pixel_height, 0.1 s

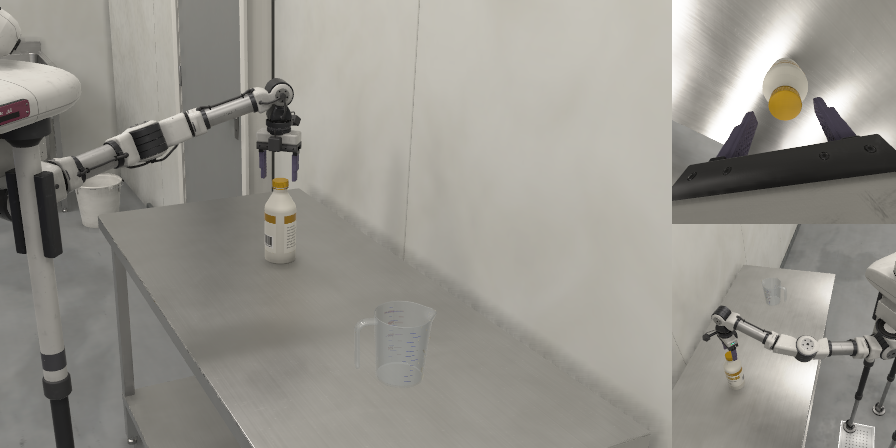R -135 651 2084, 0 100 2, 97 0 -24, 75. Camera 899, 1 35 94, 100 -3 0

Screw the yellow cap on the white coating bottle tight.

R276170260499500500535
